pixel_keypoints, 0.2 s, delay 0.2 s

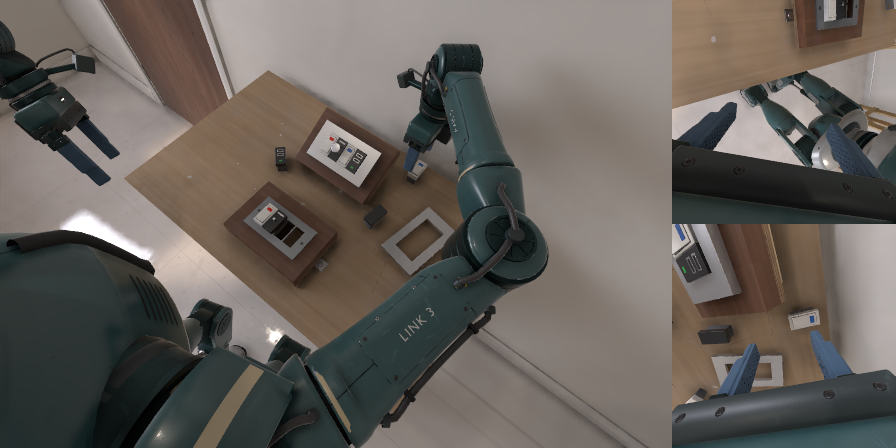R 174 -146 663, -3 44 90, 63 -69 36, 63. L -404 -107 551, 36 67 65, 40 51 -76, 110. Base. Camera 647, 2 -44 -90

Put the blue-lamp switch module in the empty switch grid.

R604337564576414556596380552 L205313500 B500500500
